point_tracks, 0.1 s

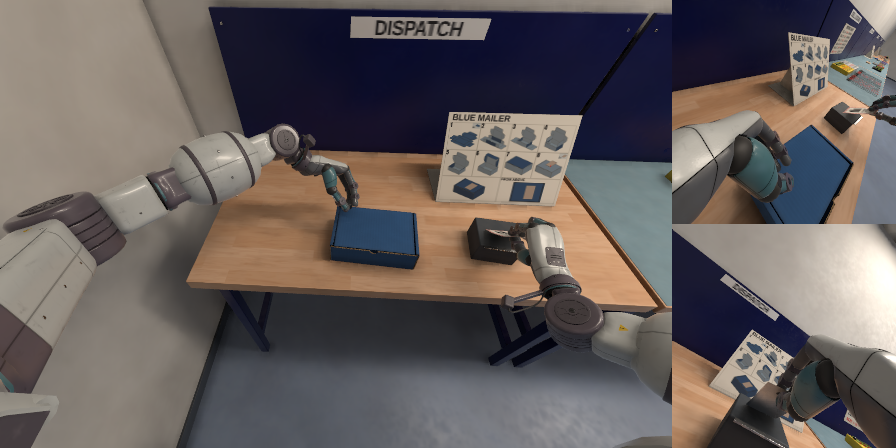R 465 31 698, 16 -15 98, 13 -98 -17, 0, tips 22 49 152, 30 64 154, 5 66 154. L 36 -60 789, 43 89 15, -61 41 -68, 13, tips 21 -42 153, 30 -75 154, 6 -74 155. Base. Camera 696, 0 -65 -76
0: (543.3, 246.1, 0.581)
1: (514.8, 239.0, 0.699)
2: (516.6, 231.5, 0.696)
3: (0.022, 0.049, 0.152)
4: (0.030, 0.064, 0.154)
5: (0.005, 0.066, 0.154)
10: (329.6, 164.2, 0.771)
11: (344.1, 204.3, 0.778)
12: (350.6, 200.3, 0.800)
13: (0.021, -0.042, 0.153)
14: (0.030, -0.075, 0.154)
15: (0.006, -0.074, 0.155)
base: (0.000, 0.000, 0.000)

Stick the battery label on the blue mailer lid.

0: (547.0, 237.8, 0.558)
1: (517.7, 228.1, 0.675)
2: (519.9, 220.4, 0.670)
3: (0.022, 0.057, 0.150)
4: (0.030, 0.057, 0.151)
5: (0.006, 0.064, 0.152)
10: (329.7, 164.3, 0.772)
11: (344.1, 204.4, 0.778)
12: (350.6, 200.4, 0.801)
